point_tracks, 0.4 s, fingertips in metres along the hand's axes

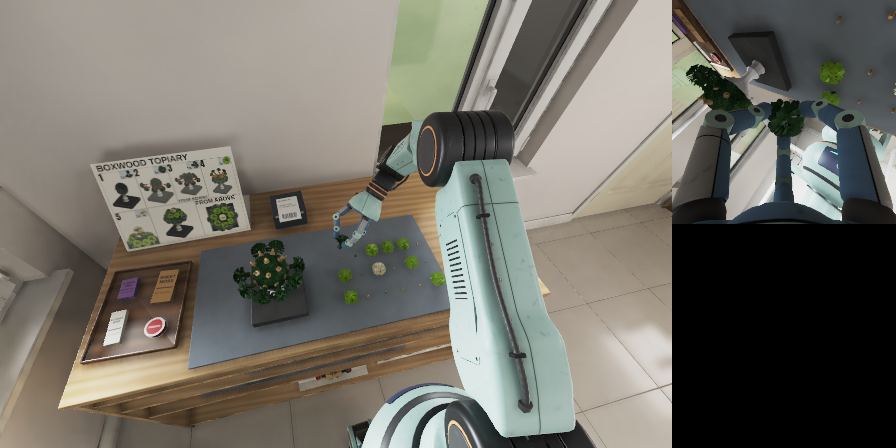R 22 44 777, -54 82 20, 81 57 -14, 34, tips 0 -23 146, 23 13 146, -23 12 147. Base. Head -12 50. Camera 1570, 0 -64 -77
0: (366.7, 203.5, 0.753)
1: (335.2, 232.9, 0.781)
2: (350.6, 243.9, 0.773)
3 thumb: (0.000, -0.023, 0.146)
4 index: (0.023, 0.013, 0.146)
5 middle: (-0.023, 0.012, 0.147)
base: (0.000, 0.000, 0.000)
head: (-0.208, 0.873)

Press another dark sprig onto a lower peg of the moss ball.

0: (354.5, 206.9, 0.780)
1: (321.3, 233.5, 0.775)
2: (331.7, 242.9, 0.771)
3 thumb: (0.000, -0.016, 0.143)
4 index: (0.011, 0.008, 0.141)
5 middle: (-0.010, 0.007, 0.142)
